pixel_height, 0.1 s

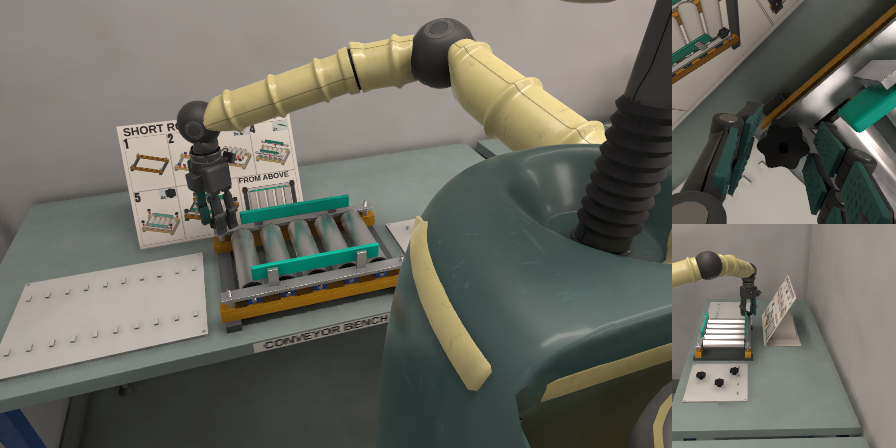R -278 561 852, 0 100 0, 74 0 -67, 48. Base. Camera 659, -1 56 83, 100 2 0

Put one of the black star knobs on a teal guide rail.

R218218098500448500500 B500500500
